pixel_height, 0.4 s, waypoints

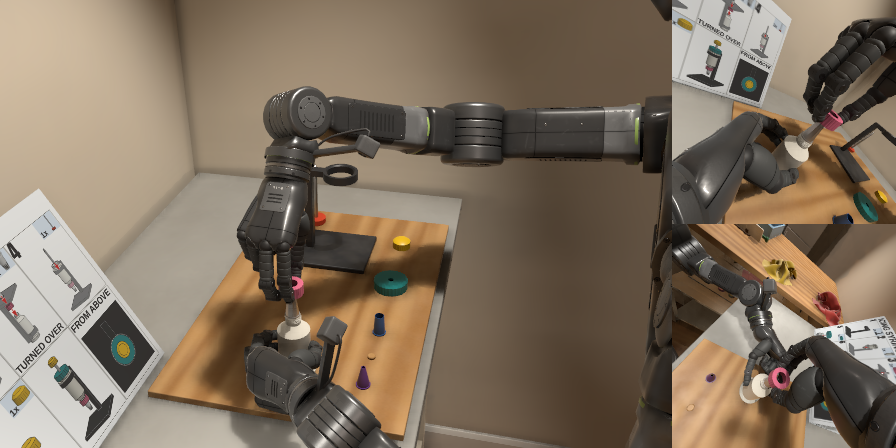R -68 531 773, 3 100 -1, -32 0 -95, 26, tips 15 25 125, 24 66 126, 6 65 125, -10 43 56, -22 42 51. L -66 625 767, 19 34 92, 98 0 -20, 38, tips 15 -19 124, 24 -72 125, 6 -72 125, -10 -41 57, -22 -41 52. Base. Camera 700, 0 49 87, 100 1 0

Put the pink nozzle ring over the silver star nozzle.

R288291158500500501485t501512498i499492498m500496499r500500500l500500500 L292344074500500500486t503469491i498517496m499515495r500500500l500499498 B500500500
